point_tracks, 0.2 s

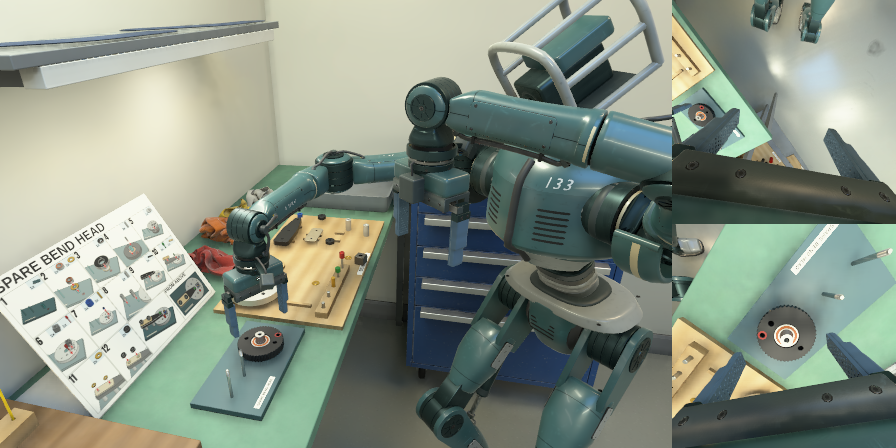R -156 192 952, 4 91 42, -76 30 -58, 105. L 139 26 713, 4 90 43, 52 35 -78, 110. Base. Camera 662, -4 -90 -43
0: (251.9, 266.1, 0.901)
1: (283.7, 304.6, 0.988)
2: (231.4, 330.4, 0.916)
10: (429.7, 165.3, 0.661)
11: (456.8, 257.4, 0.662)
12: (399.0, 225.3, 0.763)
base: (0.000, 0.000, 0.000)

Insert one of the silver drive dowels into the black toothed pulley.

0: (266.3, 248.5, 0.913)
1: (288.6, 291.3, 0.990)
2: (254.7, 308.4, 0.938)
10: (429.7, 165.1, 0.661)
11: (456.8, 257.3, 0.662)
12: (399.0, 225.1, 0.763)
